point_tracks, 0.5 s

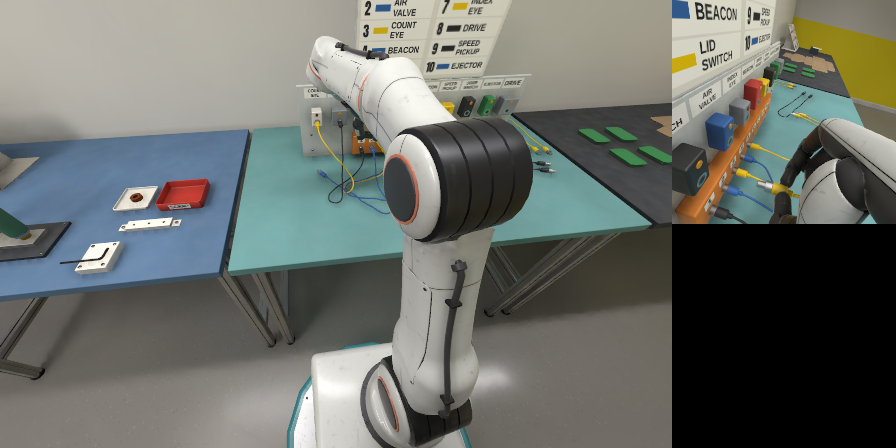R 118 -261 757, -1 33 94, 100 -2 2, 0, tips 24 51 154, 26 80 156, 9 64 89, -14 60 80, -31 59 72. Base. Head -8 49. Camera 1386, 0 -66 -75
0: (380.8, 107.9, 0.644)
1: (370.3, 138.2, 0.757)
2: (376.8, 138.1, 0.757)
3: (0.024, 0.051, 0.154)
4: (0.026, 0.080, 0.156)
5: (0.009, 0.064, 0.089)
6: (-0.014, 0.060, 0.080)
7: (-0.031, 0.059, 0.072)
base: (0.000, 0.000, 0.000)
head: (-0.135, 0.849)

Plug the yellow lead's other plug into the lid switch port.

0: (369.8, 100.9, 0.676)
1: (361.5, 130.7, 0.789)
2: (367.7, 130.6, 0.789)
3: (0.025, 0.059, 0.151)
4: (0.027, 0.071, 0.152)
5: (0.009, 0.065, 0.089)
6: (-0.014, 0.061, 0.079)
7: (-0.030, 0.059, 0.073)
head: (-0.133, 0.849)
